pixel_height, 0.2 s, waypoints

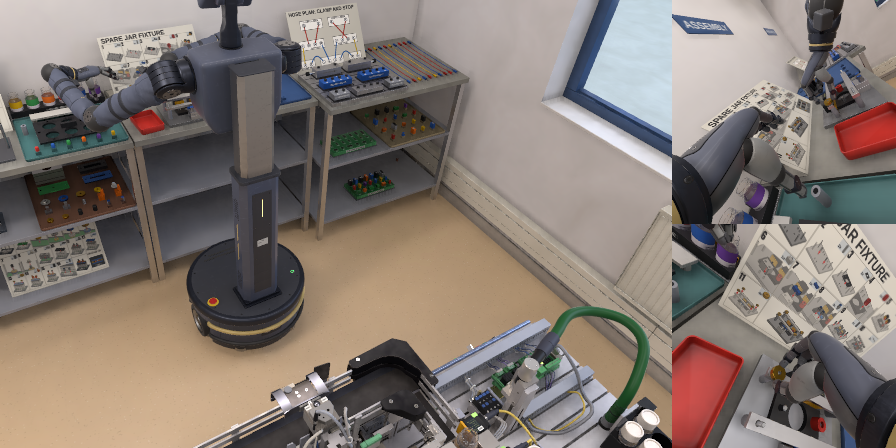R -643 1159 2108, 0 100 0, -50 0 87, 10, tips 13 29 125, 16 64 125, 7 45 69, -10 41 62, -21 40 57. L -852 1105 2039, 33 86 38, -56 50 -66, 96, tips 15 12 123, 21 -106 124, 4 -106 125, -13 -107 122, -28 -104 102. Base. Camera 1247, 5 65 76, 100 -8 0

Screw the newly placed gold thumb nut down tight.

R162094090499501500508t500495500i501506500r500500499l500500500 L105087143 B500500500
